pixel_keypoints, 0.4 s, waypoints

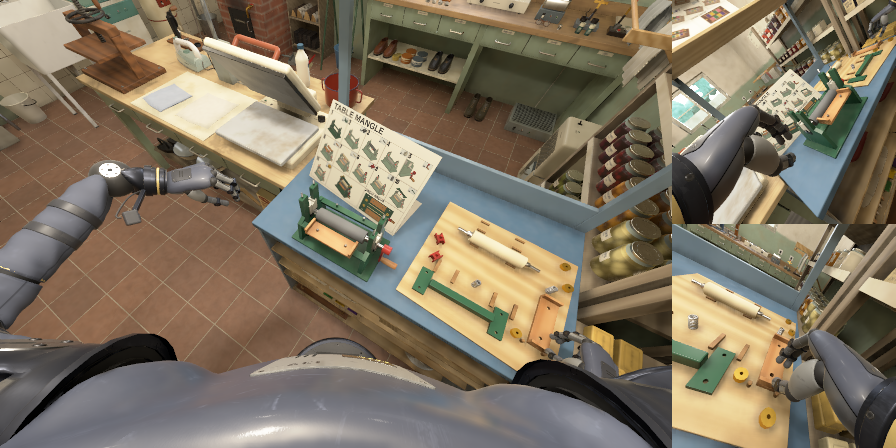R 547 304 600, 1 18 98, 62 -77 13, 22, tips 15 28 124, 24 65 126, 6 65 126, -10 40 66, -21 39 60. L -275 -65 621, 41 34 85, -84 50 20, 20, tips 15 -30 125, 24 -64 126, 7 -64 126, -10 -40 66, -22 -39 59. Base. Camera 746, 0 -52 -85

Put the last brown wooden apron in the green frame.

R748708579698695563707671564t500500500i500499499m500499499r500501500l500500501 L350426500387468501400454499t500501500i500500500m500500500r500500499l500500500
